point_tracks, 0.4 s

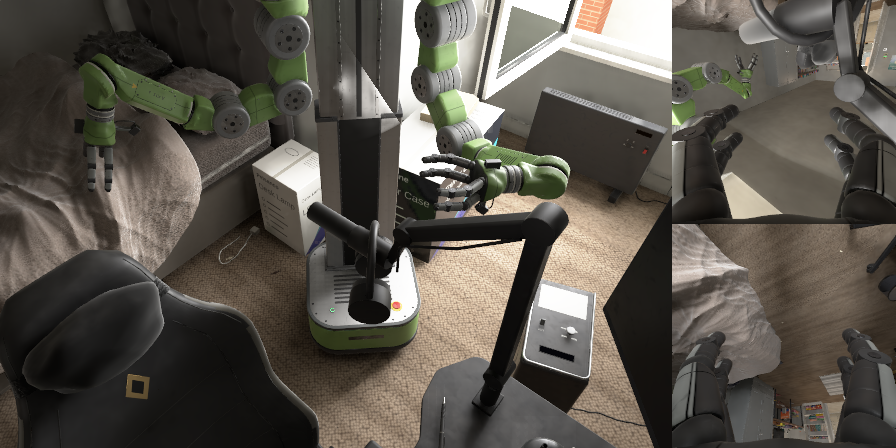R -603 -139 1239, -32 76 56, 41 65 -65, 126, tips 18 -74 147, 18 74 147, -18 74 147, -18 -74 147. L 206 -87 1034, -99 5 -9, 10 64 -77, 102, tips 18 59 147, 18 -59 147, -18 -59 147, -18 59 147. Camera 1879, -4 -69 -72
0: (98.5, 126.3, 1.171)
1: (93.3, 151.8, 1.286)
2: (98.8, 185.1, 1.192)
3: (0.018, -0.074, 0.147)
4: (0.018, 0.074, 0.147)
5: (-0.018, 0.074, 0.147)
6: (-0.018, -0.074, 0.147)
10: (487.9, 179.3, 1.045)
11: (440.5, 198.9, 0.988)
12: (425.8, 165.8, 1.081)
13: (0.018, 0.059, 0.147)
14: (0.018, -0.059, 0.147)
15: (-0.018, -0.059, 0.147)
16: (-0.018, 0.059, 0.147)

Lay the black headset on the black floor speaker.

0: (98.4, 126.2, 1.172)
1: (93.3, 151.8, 1.286)
2: (98.7, 185.0, 1.192)
10: (487.6, 185.1, 1.049)
11: (437.9, 209.4, 1.004)
12: (426.1, 171.2, 1.089)
